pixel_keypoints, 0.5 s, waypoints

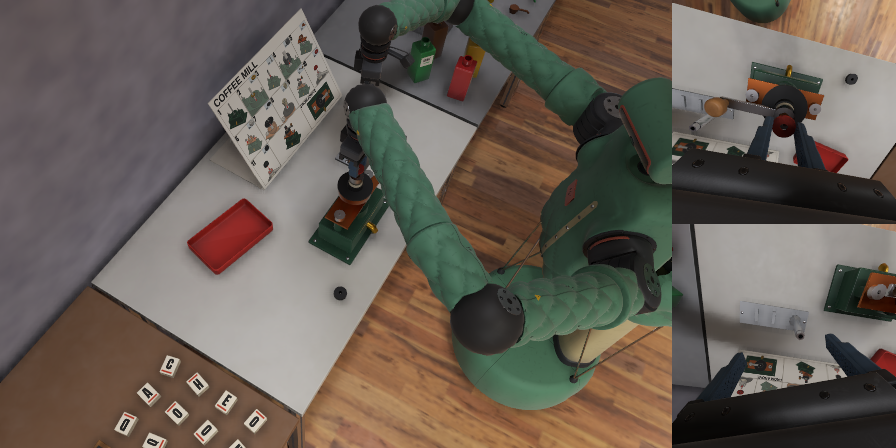R 87 -348 1531, -4 51 86, -15 85 -51, 110. L 51 -136 1391, -4 51 86, -51 73 -46, 30. Camera 1384, 4 -51 -86

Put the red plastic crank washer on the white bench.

R537246500535271500529326500 L525363497516420499525402496
